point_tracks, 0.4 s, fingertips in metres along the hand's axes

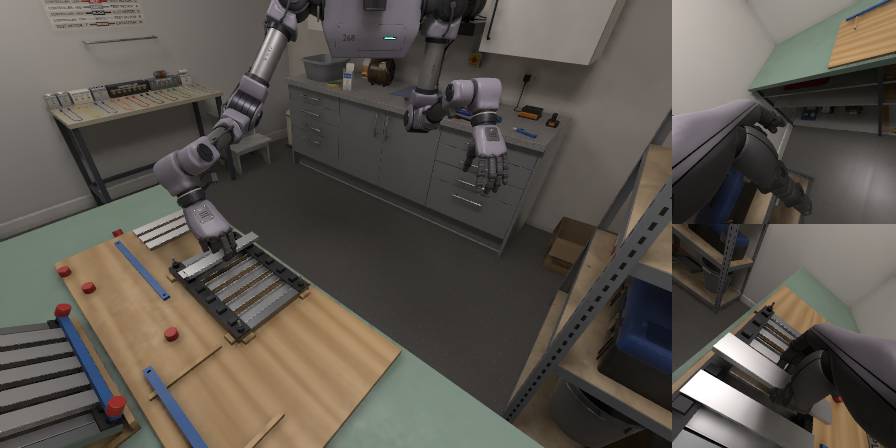R -284 68 821, -1 80 60, 75 41 -53, 26, tips 15 25 124, 22 67 125, 5 67 126, -12 42 58, -28 39 53. L 378 -126 887, -2 80 60, -6 -59 80, 96, tips 15 12 123, 26 -105 124, 5 -106 125, -16 -106 122, -40 -102 103. Base. Camera 634, 2 -80 -60
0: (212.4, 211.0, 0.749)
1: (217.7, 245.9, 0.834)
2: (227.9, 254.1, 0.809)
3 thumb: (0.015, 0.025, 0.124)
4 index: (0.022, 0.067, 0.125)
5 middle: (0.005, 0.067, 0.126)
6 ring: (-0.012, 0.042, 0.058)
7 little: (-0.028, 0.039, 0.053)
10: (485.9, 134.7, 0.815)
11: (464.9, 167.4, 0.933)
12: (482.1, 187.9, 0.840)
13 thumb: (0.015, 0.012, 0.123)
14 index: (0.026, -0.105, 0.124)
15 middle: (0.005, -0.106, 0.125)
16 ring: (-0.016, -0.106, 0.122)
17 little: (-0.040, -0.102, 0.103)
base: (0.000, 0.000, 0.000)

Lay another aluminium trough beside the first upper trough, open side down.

0: (213.8, 215.5, 0.756)
1: (220.3, 251.0, 0.836)
2: (227.3, 256.7, 0.819)
3 thumb: (0.015, 0.032, 0.123)
4 index: (0.022, 0.063, 0.124)
5 middle: (0.005, 0.063, 0.124)
6 ring: (-0.011, 0.041, 0.058)
7 little: (-0.027, 0.039, 0.053)
10: (485.7, 134.8, 0.816)
11: (464.7, 167.4, 0.934)
12: (481.8, 187.9, 0.841)
